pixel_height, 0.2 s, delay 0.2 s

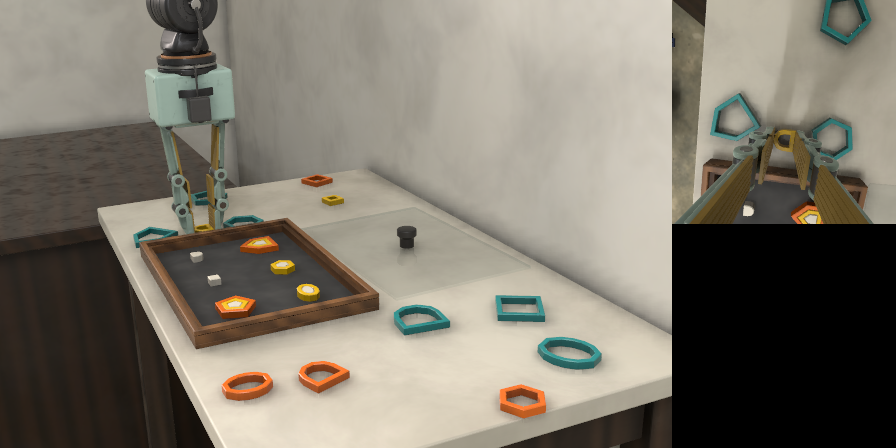R -233 429 1289, 0 100 0, 92 0 39, 30. Camera 459, -1 33 94, 100 3 0

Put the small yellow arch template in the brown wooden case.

R198193073500516500489
